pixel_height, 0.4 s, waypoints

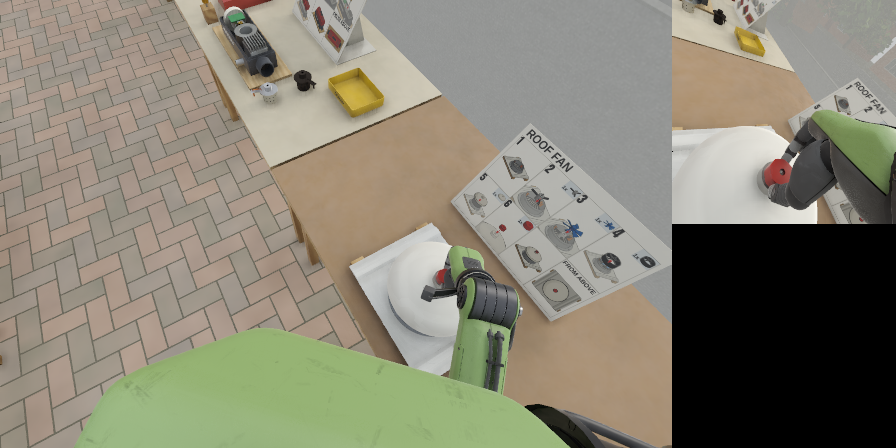R 240 682 221, 0 100 0, 27 0 96, 17, tips 15 26 125, 15 71 126, 6 45 69, -10 41 62. Base. Camera 878, 0 89 46, 100 0 0

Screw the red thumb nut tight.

R445276197500500500504t487498500i512502500m500500499r500500500 B500500500
